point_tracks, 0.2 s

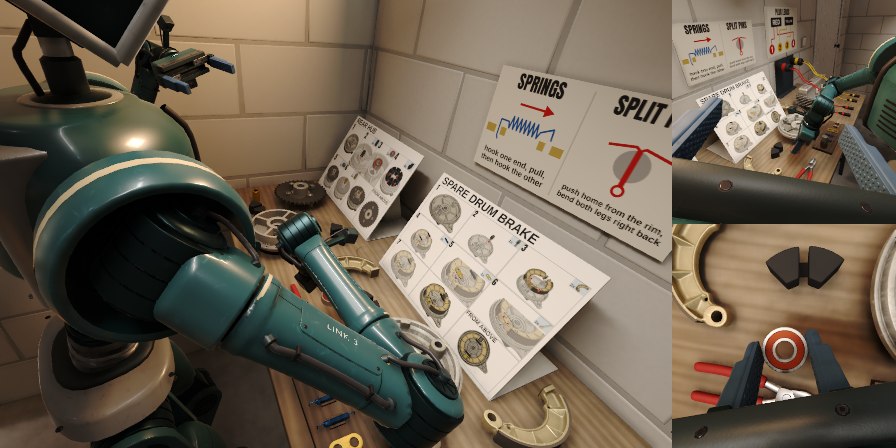R -11 147 717, 24 62 74, 67 44 -59, 41. L -277 -317 724, 80 42 -42, -60 60 -54, 110. Base. Camera 1454, 7 -84 -54
0: (313.6, 261.4, 0.628)
1: (320.8, 283.7, 0.735)
2: (339.4, 299.6, 0.699)
10: (174.2, 64.3, 0.774)
11: (182.0, 87.9, 0.689)
12: (230.3, 66.3, 0.759)
base: (0.000, 0.000, 0.000)

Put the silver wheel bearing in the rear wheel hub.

0: (306.2, 239.5, 0.648)
1: (312.1, 264.7, 0.753)
2: (328.8, 274.8, 0.729)
10: (174.1, 64.3, 0.775)
11: (181.9, 87.9, 0.689)
12: (230.2, 66.3, 0.759)
